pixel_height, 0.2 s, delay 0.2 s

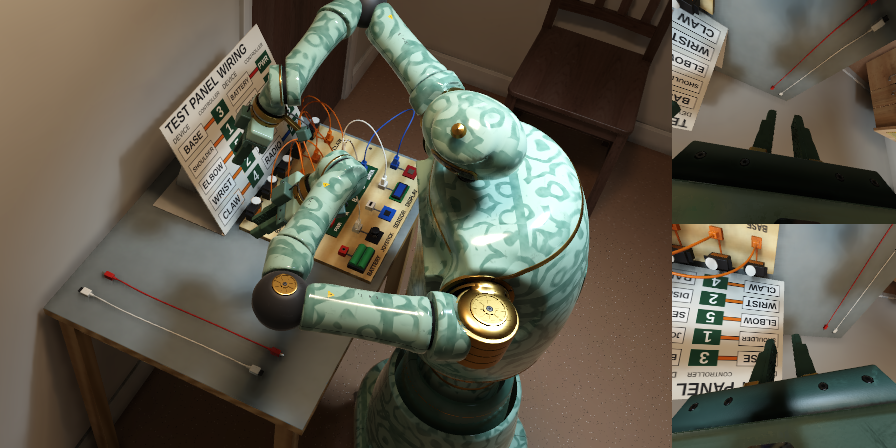R -94 1181 1186, -41 91 1, -2 0 -100, 23. L -43 1178 993, -69 73 1, -2 -1 -100, 23. Base. Camera 1433, 7 76 65, 100 -9 0

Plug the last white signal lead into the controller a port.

R238153252 L258225255 B534510543
